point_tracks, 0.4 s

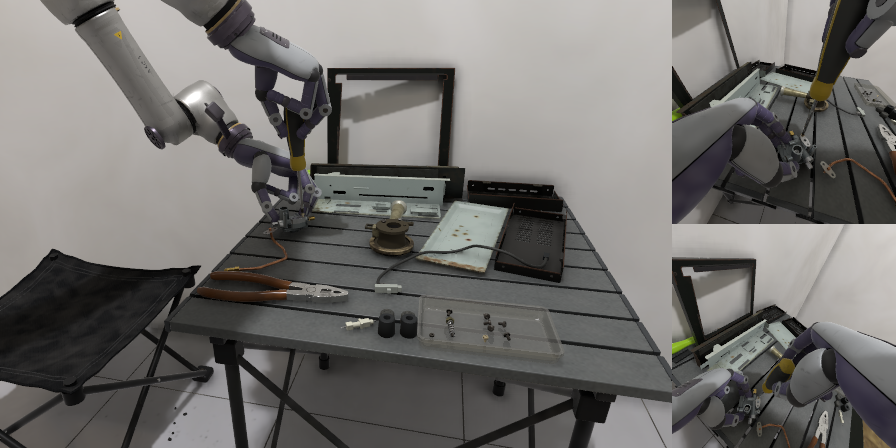R -61 -141 668, 2 79 61, 100 -7 5, 14, tips 15 36 137, 24 69 138, 5 63 137, -11 28 71. L -80 -16 770, 19 95 -23, -95 13 -28, 31, tips 18 -29 136, 25 -74 137, 5 -79 137, -11 -28 70. Camera 320, -1 -91 -40
0: (285.8, 40.6, 0.595)
1: (281.6, 126.5, 0.667)
2: (304.8, 125.1, 0.669)
3: (0.015, 0.036, 0.137)
4: (0.024, 0.069, 0.138)
5: (0.005, 0.063, 0.137)
6: (-0.011, 0.028, 0.071)
10: (275.6, 148.1, 0.797)
11: (272.4, 215.6, 0.763)
12: (302.0, 211.9, 0.777)
13: (0.018, -0.029, 0.136)
14: (0.025, -0.074, 0.137)
15: (0.005, -0.079, 0.137)
16: (-0.011, -0.028, 0.070)

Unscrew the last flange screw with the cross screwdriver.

0: (294.5, 41.2, 0.602)
1: (288.3, 128.7, 0.664)
2: (297.9, 125.0, 0.677)
3: (0.018, 0.058, 0.129)
4: (0.023, 0.050, 0.131)
5: (0.005, 0.061, 0.136)
10: (275.4, 151.1, 0.797)
11: (276.6, 218.2, 0.765)
12: (297.3, 215.7, 0.774)
13: (0.012, -0.046, 0.131)
14: (0.025, -0.070, 0.136)
15: (0.004, -0.064, 0.132)
16: (-0.011, -0.028, 0.071)
